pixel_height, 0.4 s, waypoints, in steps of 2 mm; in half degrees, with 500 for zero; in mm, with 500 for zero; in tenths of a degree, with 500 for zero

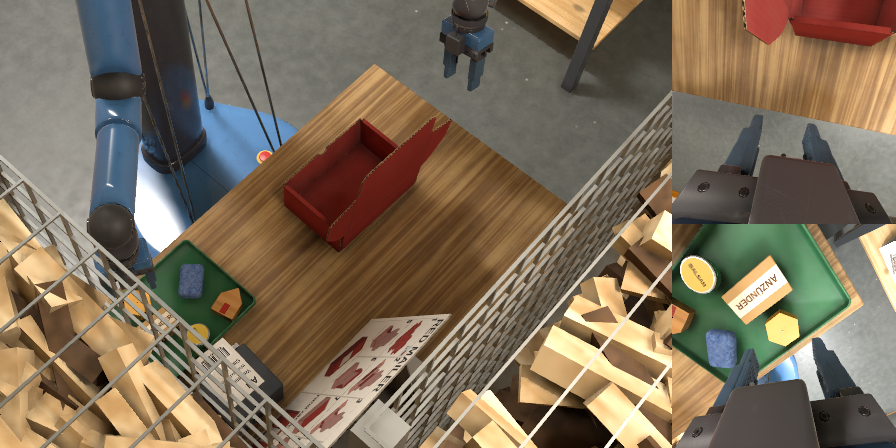R -316 1632 765, 0 100 -1, -95 0 -31, 65. L 310 1533 1189, 3 96 -27, -71 21 68, 50. Base. Camera 2503, 3 87 48, 100 -4 0

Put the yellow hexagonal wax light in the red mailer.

R138303401500492500500 L461076485 B500500500
